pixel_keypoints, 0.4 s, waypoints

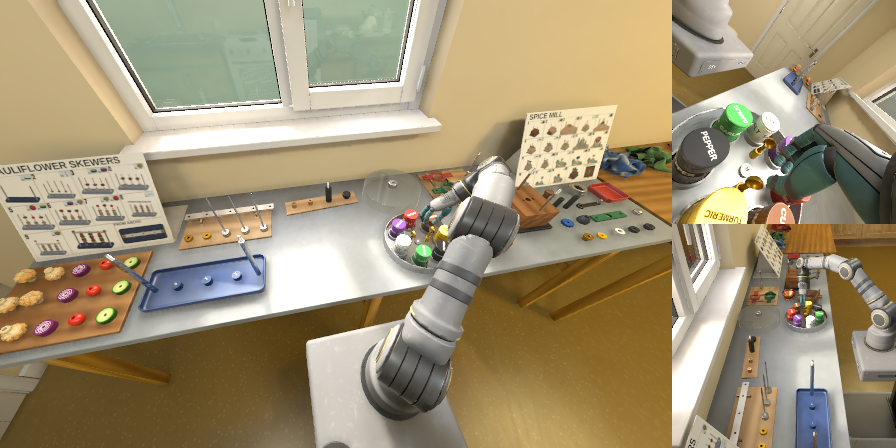R 304 -6 721, -7 66 75, -99 1 -10, 13, tips 12 26 105, 17 53 105, 3 52 105. Base. Camera 636, 0 -66 -75

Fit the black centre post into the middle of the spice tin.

R561420541556466533549463543t500501500i501500500m500499500 B500500500
